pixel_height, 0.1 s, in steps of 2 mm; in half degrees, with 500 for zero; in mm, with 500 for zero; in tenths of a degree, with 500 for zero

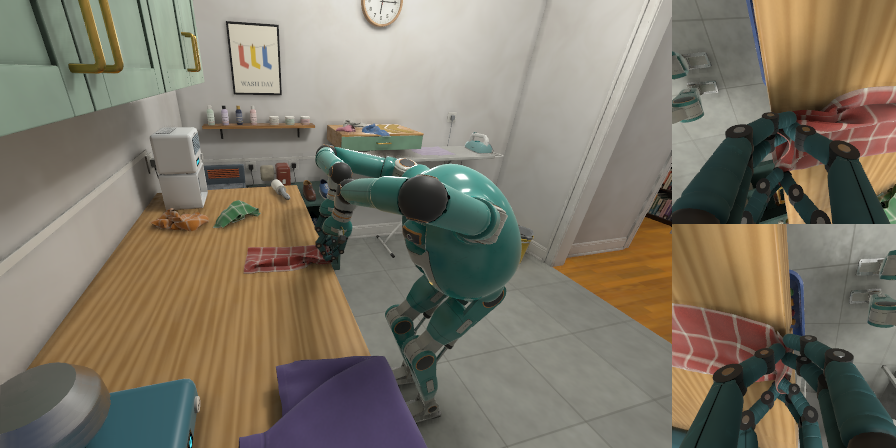R -16 514 909, -17 97 -17, 96 21 21, 0, tips 0 -7 145, 12 7 147, -12 4 147. L -9 525 828, -24 97 7, -97 -23 -12, 0, tips 0 8 143, 12 5 143, -12 0 146. Base. Camera 1433, 1 44 90, 100 -3 0

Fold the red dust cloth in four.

R326239460t500510496i500492497m500490496 L328254455498500505527t500520502i500475503m500474500 B500500500
